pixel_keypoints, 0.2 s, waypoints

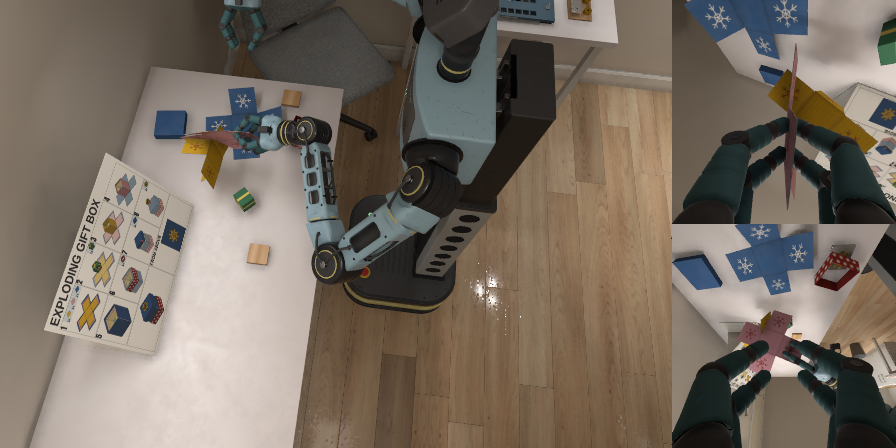R -230 -450 1246, -8 86 50, 99 11 -2, 30, tips 19 -23 131, 19 23 131, -19 23 131, -19 -23 131. L -236 -230 1278, -83 -9 55, -10 99 0, 0, tips 18 11 129, 19 0 128, -19 -3 130, -19 8 130. Base. Camera 2118, 2 -37 -93

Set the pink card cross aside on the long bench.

R407151500396227500419231499i500500500m500500500r500500499 L447360507409371502410356506t500481489i500529476m500533473r500465473 B500500500
